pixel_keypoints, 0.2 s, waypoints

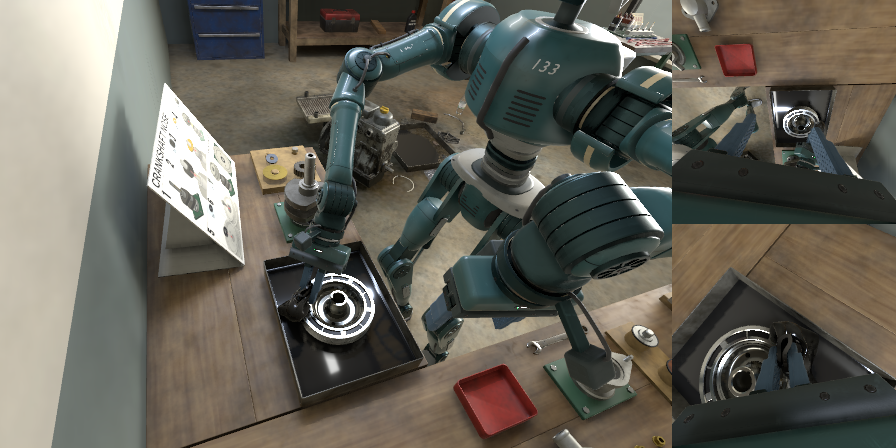R -58 147 737, -28 93 23, -93 -32 18, 12. L 159 114 430, -12 54 83, -99 -2 -13, 76. Base. Camera 699, 11 -71 -70

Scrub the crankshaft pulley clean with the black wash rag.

R523565440511650449499642447 L684578502591641501665639501 B500500500
